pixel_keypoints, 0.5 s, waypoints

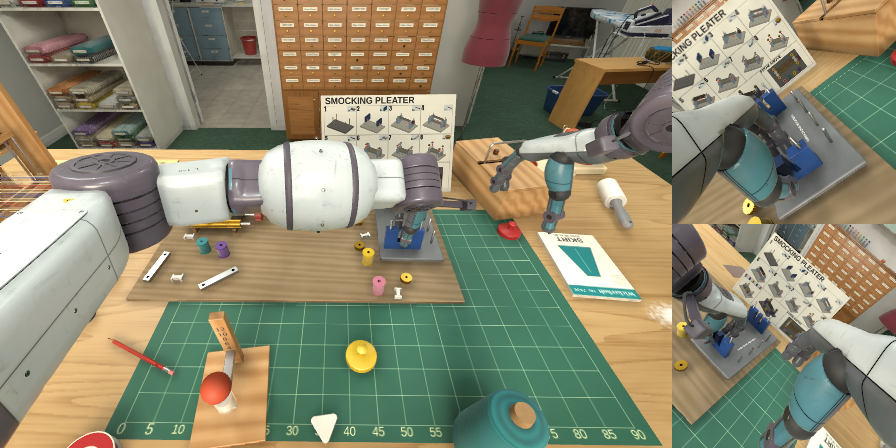R 359 -42 580, 1 75 67, -27 -64 72, 109, tips 21 -7 153, 34 123 155, 10 123 155. L 168 20 745, -1 74 67, -11 67 -73, 32, tips 21 -31 153, 34 -84 155, 9 -84 154. Base. Head 0 41. Camera 584, 0 -75 -66

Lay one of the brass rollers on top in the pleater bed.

R714380500712499496662438503t500500500i500499500m500500500 L571415442562491451563472445t500497500i500503499m500501500 B500500500 E500501
